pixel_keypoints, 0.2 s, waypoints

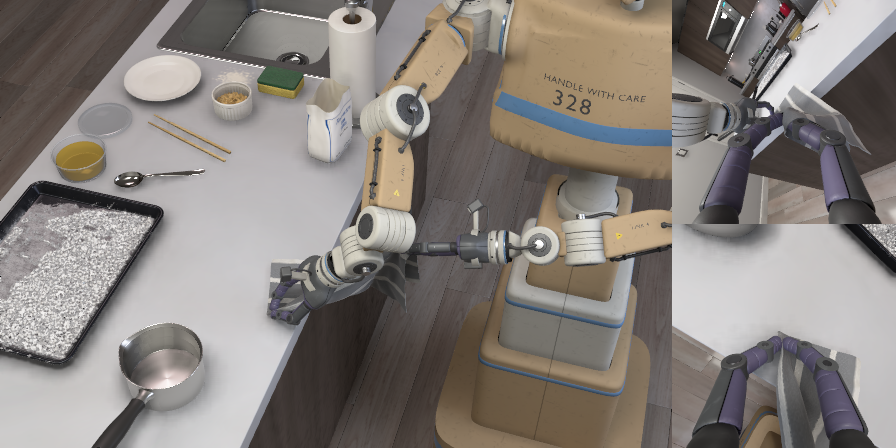R -106 152 1704, -63 46 62, -18 -87 46, 0, tips 0 -9 148, 0 5 148. L 129 46 1696, -96 3 29, 29 10 95, 0, tips 0 6 146, 0 -6 148. Camera 2239, -2 -71 -71

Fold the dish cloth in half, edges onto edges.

R481583501441632501440617501t500536476i500453461 L636534500572537503568536497t500514500i500486499
